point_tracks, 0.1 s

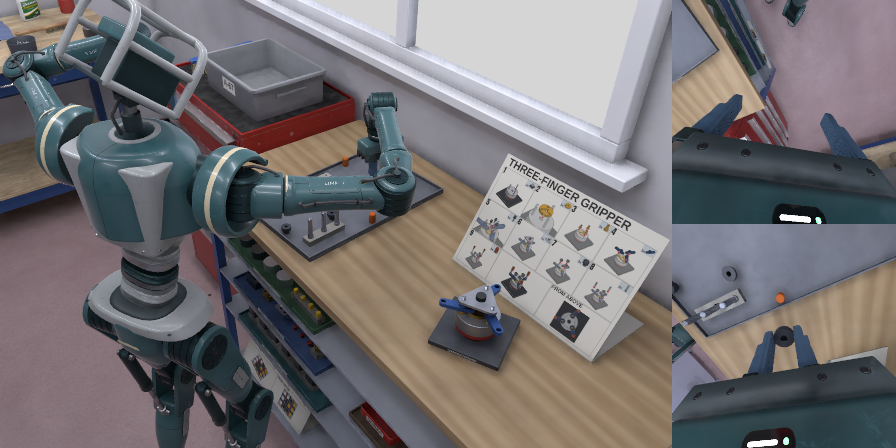R 113 -119 1595, 1 80 60, 87 -31 39, 26. L -487 -291 1627, 1 80 60, -100 -1 4, 110. Base. Camera 1023, -1 -80 -60
0: (379.8, 136.5, 1.523)
1: (370.8, 179.7, 1.586)
2: (385.8, 174.7, 1.604)
10: (142.5, 70.5, 1.555)
11: (127.4, 113.2, 1.629)
12: (175.8, 113.5, 1.625)
base: (0.000, 0.000, 0.000)

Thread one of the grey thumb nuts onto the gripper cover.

0: (390.2, 143.7, 1.487)
1: (384.9, 186.3, 1.555)
2: (391.5, 184.1, 1.563)
